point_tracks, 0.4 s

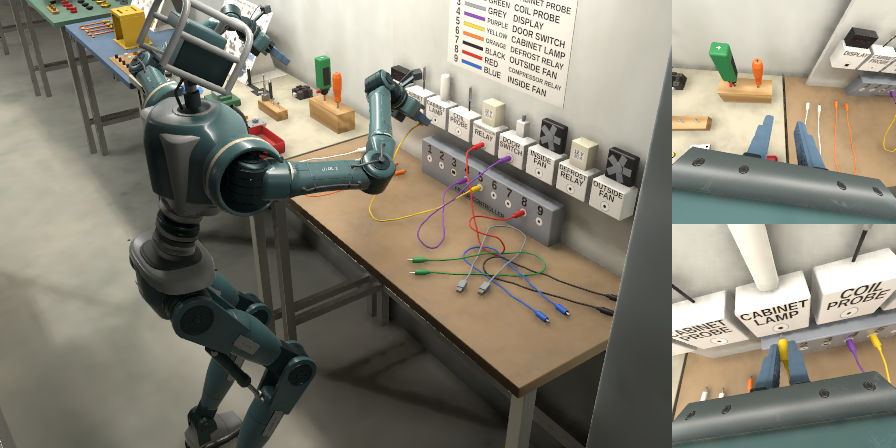R 247 -293 2013, 64 35 68, 53 43 -73, 12. L -161 -508 2196, 70 45 56, 34 48 -81, 30. Base. Camera 1021, -4 -85 -53
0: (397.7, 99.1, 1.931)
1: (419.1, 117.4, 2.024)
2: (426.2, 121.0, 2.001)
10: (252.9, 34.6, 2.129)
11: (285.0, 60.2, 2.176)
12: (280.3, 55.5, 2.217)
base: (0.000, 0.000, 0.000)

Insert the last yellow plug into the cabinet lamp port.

0: (398.9, 99.4, 1.936)
1: (421.5, 118.7, 2.024)
2: (425.9, 121.0, 2.009)
10: (253.0, 34.6, 2.129)
11: (285.0, 60.2, 2.176)
12: (280.4, 55.4, 2.217)
